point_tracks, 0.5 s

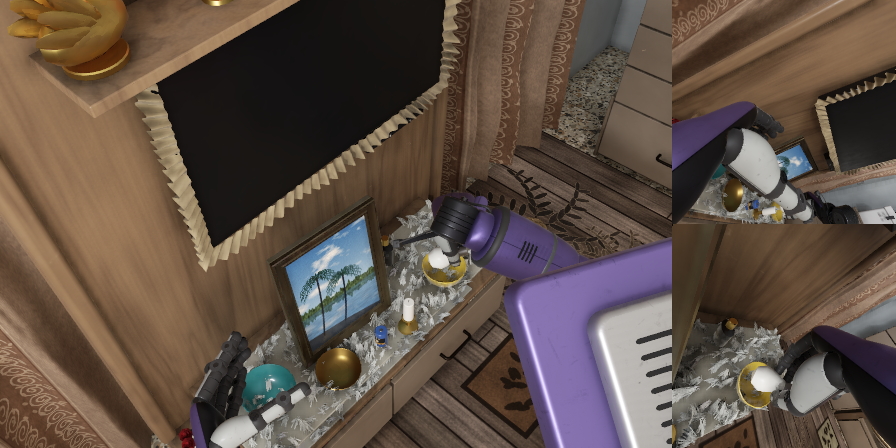R 310 67 1710, 25 63 74, 5 -77 64, 31, tips 26 51 218, 42 111 220, 11 106 219, -18 75 98, -39 73 89. L -138 280 1274, 63 -71 32, 70 34 -63, 168, tips 26 18 216, 37 -182 218, 7 -183 219, -22 -184 213, -49 -181 180. Camera 1494, -7 -65 -76
0: (447.3, 219.6, 1.621)
1: (453.5, 256.4, 1.693)
2: (452.2, 241.0, 1.726)
3: (0.026, 0.051, 0.218)
4: (0.042, 0.111, 0.220)
5: (0.011, 0.106, 0.219)
6: (-0.018, 0.075, 0.098)
7: (-0.039, 0.073, 0.089)
10: (222.5, 415.1, 1.236)
11: (296.2, 390.0, 1.215)
12: (235.4, 344.0, 1.333)
13: (0.026, 0.018, 0.216)
14: (0.037, -0.182, 0.218)
15: (0.007, -0.183, 0.219)
16: (-0.022, -0.184, 0.213)
17: (-0.049, -0.181, 0.180)

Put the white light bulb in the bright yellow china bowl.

0: (446.8, 230.3, 1.653)
1: (452.4, 263.8, 1.729)
2: (451.5, 252.9, 1.753)
3: (0.029, 0.062, 0.215)
4: (0.040, 0.104, 0.219)
5: (0.011, 0.102, 0.217)
6: (-0.018, 0.076, 0.098)
7: (-0.038, 0.073, 0.089)
10: (222.6, 415.2, 1.236)
11: (296.3, 390.1, 1.215)
12: (235.5, 344.0, 1.333)
